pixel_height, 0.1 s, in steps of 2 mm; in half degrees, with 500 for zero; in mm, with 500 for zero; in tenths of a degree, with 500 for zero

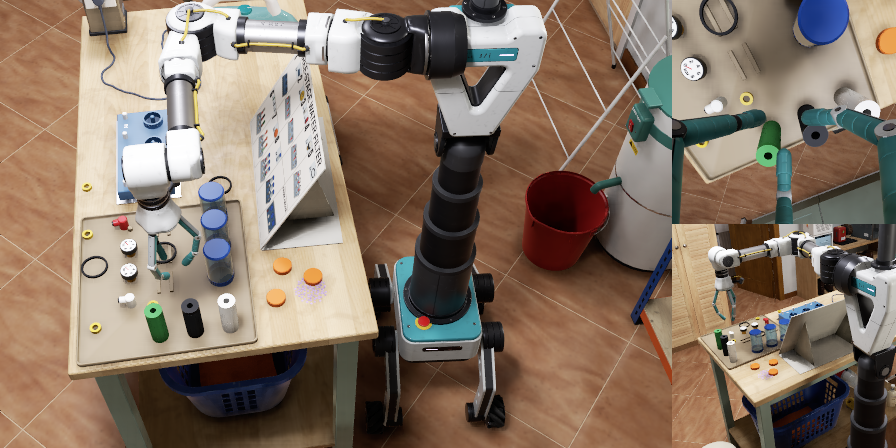R -320 1372 984, 1 100 0, 69 -1 -72, 39, tips 0 -26 200, 22 13 200, -22 13 200. Base. Camera 2414, 1 78 62, 100 -1 0

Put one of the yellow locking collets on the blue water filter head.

R149277489500506501501t500500500i500500500m500500500 B500500500
